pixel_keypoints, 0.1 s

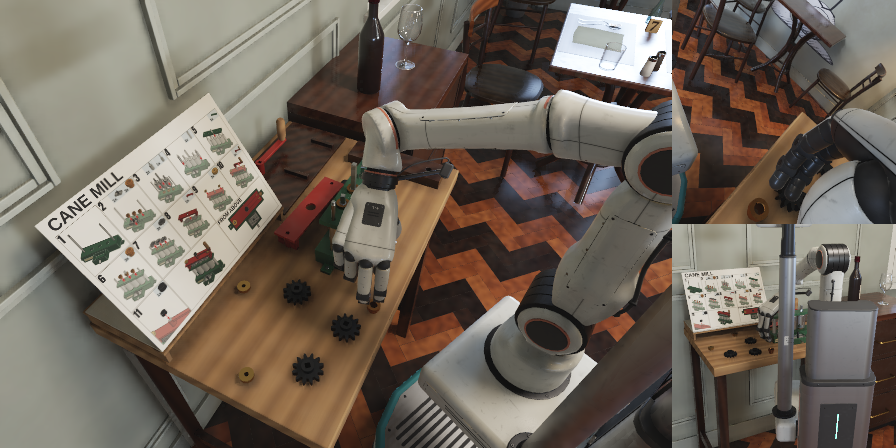R 77 111 877, 0 69 72, -26 70 -67, 40, tips 21 36 176, 34 97 178, 9 97 178, -14 57 94, -30 56 85. Camera 792, 0 -69 -73

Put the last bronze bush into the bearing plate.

R543539508540583504536615508t500500500i500500500m500500500r500500500l500500500
